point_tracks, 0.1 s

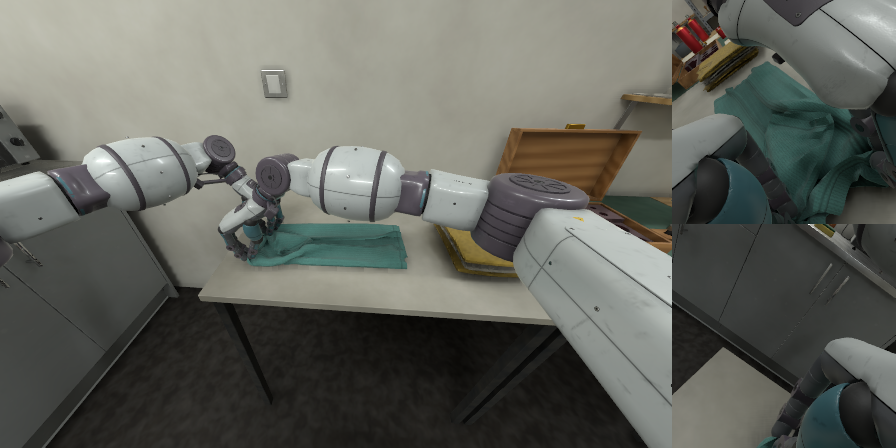R -236 80 604, 0 81 58, -100 -2 3, 0, tips 20 52 151, 27 69 155, 5 65 153. L -218 16 707, 1 81 58, -98 -10 15, 0, tips 20 -49 154, 27 -67 155, 6 -64 154. Base. Head 3 35. Camera 444, 0 -82 -57
0: (236.1, 215.7, 0.535)
1: (251.2, 252.8, 0.604)
2: (243.9, 252.6, 0.605)
3: (0.020, 0.052, 0.151)
4: (0.027, 0.069, 0.155)
5: (0.005, 0.065, 0.153)
10: (258.1, 194.3, 0.637)
11: (263.1, 227.7, 0.709)
12: (269.0, 228.4, 0.706)
13: (0.020, -0.049, 0.154)
14: (0.027, -0.067, 0.155)
15: (0.006, -0.064, 0.154)
base: (0.000, 0.000, 0.000)
head: (0.052, 0.613)

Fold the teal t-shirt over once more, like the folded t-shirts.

0: (236.4, 213.8, 0.534)
1: (251.3, 251.5, 0.602)
2: (244.0, 251.3, 0.603)
3: (0.025, 0.078, 0.140)
4: (0.029, 0.048, 0.146)
5: (0.006, 0.058, 0.149)
10: (258.9, 192.7, 0.641)
11: (263.2, 226.3, 0.711)
12: (269.3, 227.0, 0.709)
13: (0.026, -0.084, 0.138)
14: (0.029, -0.043, 0.145)
15: (0.007, -0.055, 0.149)
